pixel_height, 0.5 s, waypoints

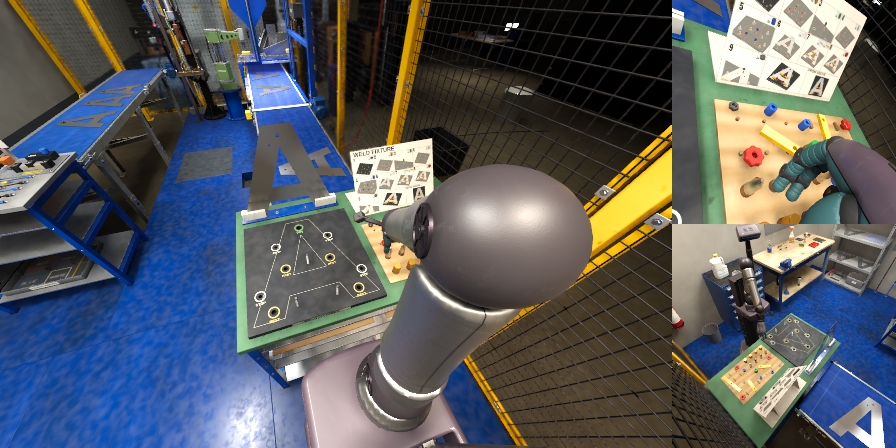R 173 578 459, 0 100 -1, 39 1 92, 38, tips 15 21 124, 24 74 125, 6 74 125, -10 40 66, -21 39 60. Base. Camera 758, 0 72 69, 100 0 0

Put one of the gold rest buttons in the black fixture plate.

R399256105502488500501t500500500i500500500m500500500l500500500 B500500500
